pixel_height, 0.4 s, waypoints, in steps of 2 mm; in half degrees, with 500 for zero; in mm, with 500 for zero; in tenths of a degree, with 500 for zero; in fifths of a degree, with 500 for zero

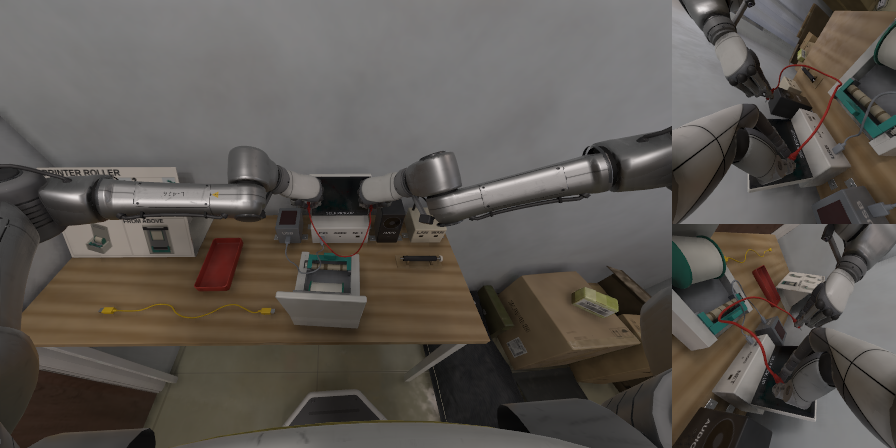R 101 458 481, 5 85 52, -100 0 9, 0, tips 17 39 134, 17 61 136, 7 48 68, -11 46 60. L -79 461 485, -6 88 47, -99 0 -12, 0, tips 17 -40 134, 18 -60 136, 7 -49 68, -11 -47 60. Base. Head -3 48. Camera 1521, 0 75 67, 100 0 0

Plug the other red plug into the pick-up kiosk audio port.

R384217514497500500500t506515495i503484494m500500500r500499500 L324215513495505500501t500491497i501508497m500500499r500500500 B500500500
